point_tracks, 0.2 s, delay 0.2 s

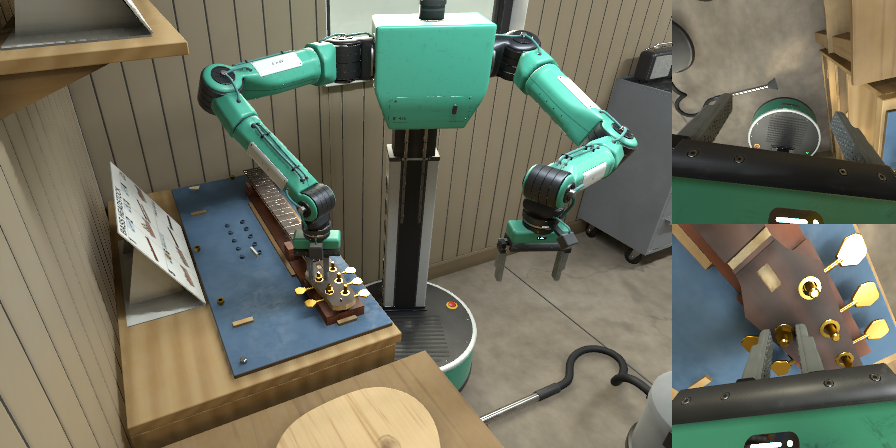R -44 127 1227, 2 85 53, 100 1 -4, 26. L 403 105 1028, 2 85 53, -100 2 1, 110. Base. Camera 833, -2 -85 -52
0: (315.8, 233.5, 1.164)
1: (308.5, 273.3, 1.228)
2: (326.8, 273.6, 1.226)
10: (537.8, 224.6, 0.964)
11: (495.5, 273.4, 1.028)
12: (557.5, 272.5, 1.027)
base: (0.000, 0.000, 0.000)

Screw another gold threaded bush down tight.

0: (315.9, 233.0, 1.164)
1: (313.7, 273.4, 1.227)
2: (321.7, 273.0, 1.227)
10: (537.9, 224.7, 0.965)
11: (495.5, 273.4, 1.029)
12: (557.5, 272.6, 1.027)
